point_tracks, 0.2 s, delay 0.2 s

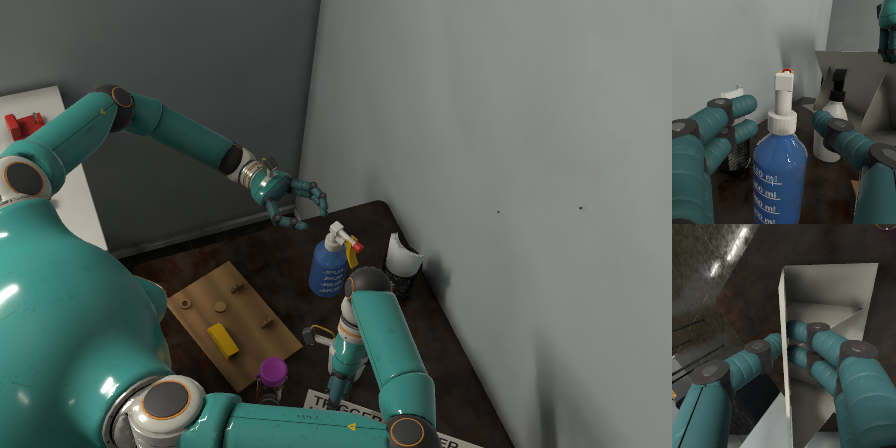R -5 308 1454, -24 87 42, 19 -38 90, 0, tips 0 -7 145, 12 8 147, -12 8 146. L -50 -16 1742, 76 53 -38, -65 58 -49, 44, tips 0 31 145, 12 -30 147, -12 -30 147. Base. Camera 2300, 11 -56 -82
0: (349.8, 347.0, 1.403)
1: (331.2, 407.9, 1.445)
2: (333.5, 401.2, 1.463)
3: (0.000, -0.007, 0.145)
4: (0.012, 0.008, 0.147)
5: (-0.012, 0.008, 0.146)
10: (267.6, 184.9, 1.788)
11: (300.0, 224.3, 1.727)
12: (321.0, 206.2, 1.758)
13: (0.000, 0.031, 0.145)
14: (0.012, -0.030, 0.147)
15: (-0.012, -0.030, 0.147)
base: (0.000, 0.000, 0.000)

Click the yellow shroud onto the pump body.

0: (349.8, 346.8, 1.403)
1: (331.2, 407.9, 1.445)
2: (333.5, 401.1, 1.463)
3: (0.000, -0.003, 0.144)
4: (0.012, 0.004, 0.146)
5: (-0.012, 0.004, 0.145)
10: (267.6, 184.9, 1.788)
11: (300.0, 224.3, 1.727)
12: (321.1, 206.1, 1.758)
